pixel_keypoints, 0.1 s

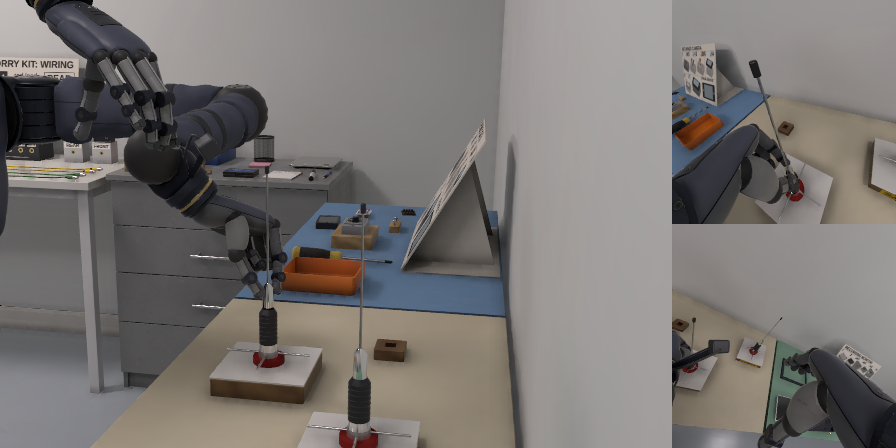R -223 -96 837, -1 97 23, 89 11 -43, 96, tips 15 -12 123, 21 106 124, 4 106 125, -13 107 122, -28 104 102. L -89 81 1040, 27 95 -12, -77 14 -63, 3, tips 15 -32 124, 16 -58 126, 7 -43 74, -10 -40 65, -22 -39 59. Camera 450, 1 -97 -23

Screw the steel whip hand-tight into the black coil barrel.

R283187500 L407460500425593501436589498t502482494i503516493m500500497r500500497l501500497
